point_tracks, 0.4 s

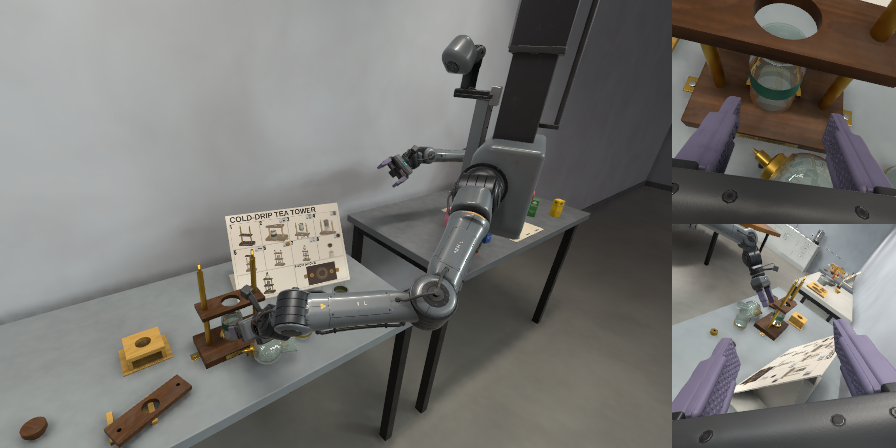R 204 -190 1330, -57 40 -72, -62 -78 5, 81. L -239 273 923, -53 27 81, 78 -23 59, 72. Base. Camera 757, 5 -90 -42
0: (401.1, 165.0, 1.416)
1: (396.0, 183.9, 1.328)
2: (379.5, 163.7, 1.333)
10: (262.0, 322.9, 0.827)
11: (261.5, 317.8, 0.950)
12: (229.9, 331.6, 0.897)
base: (0.000, 0.000, 0.000)

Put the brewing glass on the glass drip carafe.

0: (401.2, 165.0, 1.416)
1: (396.1, 183.9, 1.328)
2: (379.6, 163.8, 1.333)
10: (296.8, 307.2, 0.855)
11: (284.1, 307.3, 0.972)
12: (258.3, 325.8, 0.900)
